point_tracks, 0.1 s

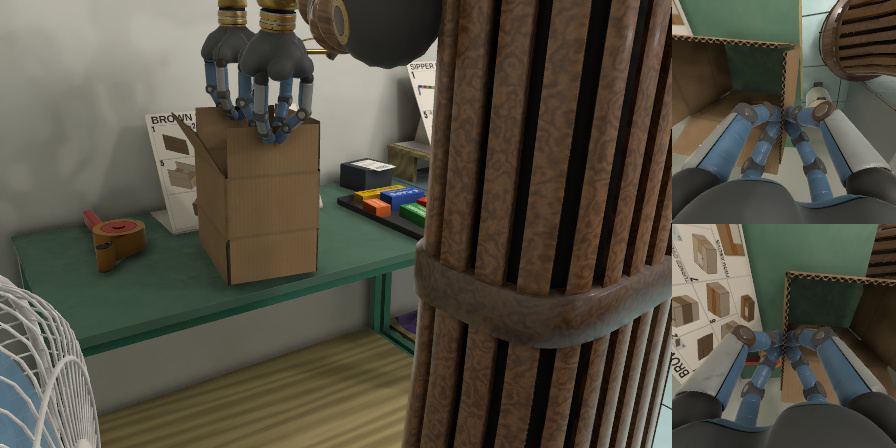R -218 -242 1275, -2 93 36, -29 34 -90, 4, tips 0 -12 176, 12 1 176, 0 12 176, -12 -1 176. L -114 -162 1050, -10 88 47, 95 22 -22, 7, tips 0 13 177, 13 0 177, 1 -13 177, -13 0 176. Base. Camera 1296, 1 -94 -33
0: (232.8, 54.4, 1.232)
1: (237.4, 110.6, 1.286)
2: (232.5, 112.5, 1.264)
3: (0.000, -0.012, 0.176)
4: (0.012, 0.001, 0.176)
5: (0.000, 0.012, 0.176)
6: (-0.012, -0.001, 0.176)
10: (274.6, 64.9, 0.994)
11: (278.4, 133.7, 1.047)
12: (264.5, 130.9, 1.053)
13: (0.000, 0.013, 0.177)
14: (0.013, 0.000, 0.177)
15: (0.001, -0.013, 0.177)
16: (-0.013, 0.000, 0.176)
base: (0.000, 0.000, 0.000)

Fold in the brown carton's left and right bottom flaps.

0: (228.9, 57.5, 1.230)
1: (232.3, 113.6, 1.284)
2: (228.8, 115.3, 1.266)
3: (0.000, -0.003, 0.171)
4: (-0.003, -0.006, 0.166)
5: (-0.002, -0.002, 0.167)
6: (0.004, 0.007, 0.166)
10: (281.9, 68.2, 1.001)
11: (282.9, 135.8, 1.056)
12: (272.3, 133.8, 1.059)
13: (0.001, 0.008, 0.174)
14: (0.004, 0.004, 0.172)
15: (-0.003, -0.004, 0.171)
16: (-0.008, -0.006, 0.174)
